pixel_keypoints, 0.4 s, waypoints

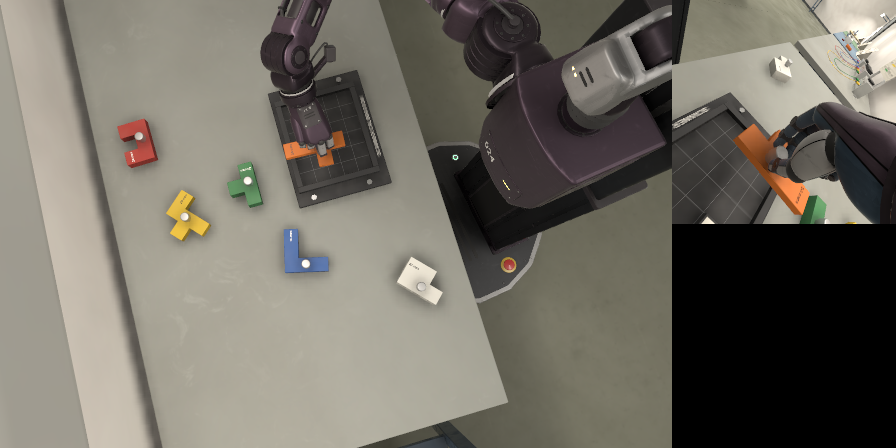R -32 -165 1054, -1 17 99, 42 90 -15, 10, tips 13 31 105, 19 54 105, 4 52 103, -7 27 57, -16 28 52. Base. Camera 1130, 0 -16 -99

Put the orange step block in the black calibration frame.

R480266529477302524482315526t502518493i499491497m500494497r500499501l501500500
